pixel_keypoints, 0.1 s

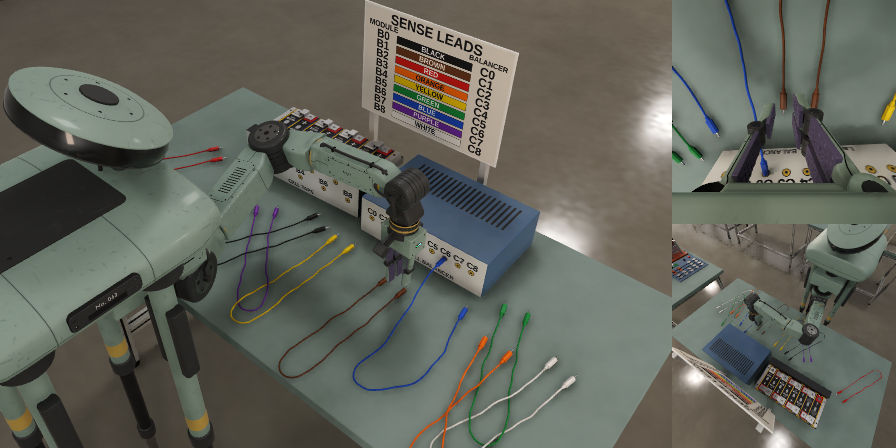R 143 114 1476, 1 74 67, -71 -47 53, 22. Base. Camera 1138, 0 -75 -67

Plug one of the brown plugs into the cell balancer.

R565518502569583501555569501 B500500500
